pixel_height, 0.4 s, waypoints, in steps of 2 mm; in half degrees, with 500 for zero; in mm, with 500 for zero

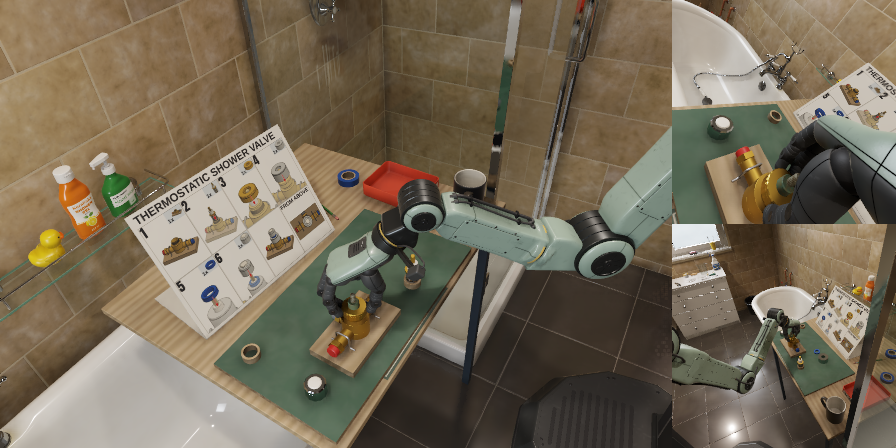R -31 770 652, 0 100 1, -100 0 6, 42, tips 20 25 148, 30 86 150, 7 86 150, -14 51 67. Camera 1691, -6 65 76, 100 9 0

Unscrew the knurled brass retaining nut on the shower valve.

R353305461499433500486t499515497i499492498m501492498r500499501
